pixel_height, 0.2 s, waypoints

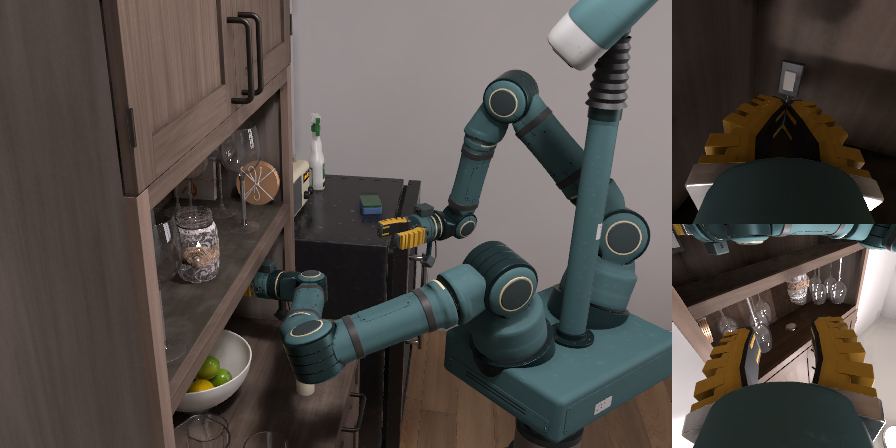R 126 680 1505, -86 -4 -51, 51 0 -86, 48. L -232 804 1522, -91 9 40, -40 0 -92, 0. Camera 970, 0 40 92, 100 0 0

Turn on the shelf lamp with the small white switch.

R390234289500500500499 L230278164500500500501
